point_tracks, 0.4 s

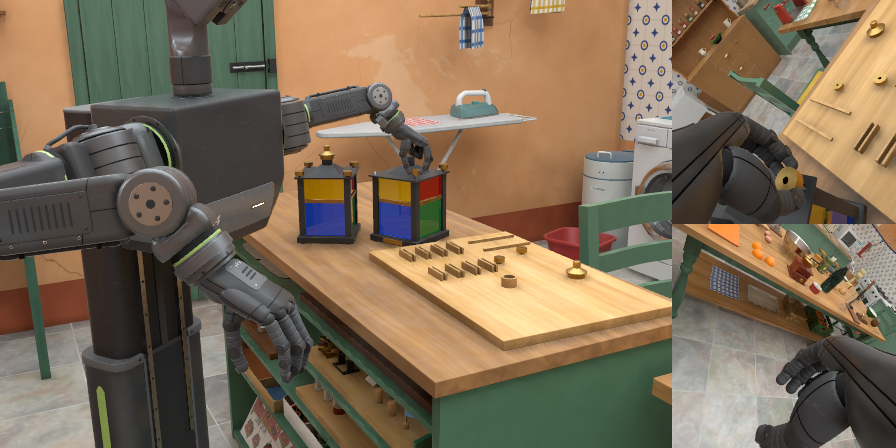R -72 145 789, 3 96 26, 98 2 -17, 40, tips 13 13 104, 18 66 105, 3 66 106, -10 66 102, -23 68 92. L 194 -132 1858, 3 96 27, -100 5 -6, 16, tips 12 -25 104, 19 -52 105, 4 -55 105, -9 -36 47, -18 -35 43. Base. Camera 572, -3 -96 -26
0: (259.1, 252.2, 0.758)
1: (237.9, 361.1, 0.795)
2: (294.0, 363.8, 0.784)
3: (0.013, 0.013, 0.104)
4: (0.018, 0.066, 0.105)
5: (0.003, 0.066, 0.106)
6: (-0.010, 0.066, 0.102)
7: (-0.023, 0.068, 0.092)
10: (414.3, 120.0, 1.826)
11: (407.1, 169.4, 1.857)
12: (421.8, 168.7, 1.859)
13: (0.012, -0.025, 0.104)
14: (0.019, -0.052, 0.105)
15: (0.004, -0.055, 0.105)
16: (-0.009, -0.036, 0.047)
17: (-0.018, -0.035, 0.043)
base: (0.000, 0.000, 0.000)

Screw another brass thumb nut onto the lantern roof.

0: (259.1, 252.3, 0.758)
1: (237.7, 361.2, 0.795)
2: (294.1, 363.9, 0.784)
6: (-0.010, 0.067, 0.102)
7: (-0.023, 0.067, 0.092)
10: (413.9, 124.0, 1.828)
11: (409.6, 173.1, 1.859)
12: (418.4, 172.7, 1.861)
13: (0.012, -0.038, 0.100)
14: (0.019, -0.046, 0.103)
15: (0.004, -0.047, 0.102)
16: (-0.009, -0.037, 0.047)
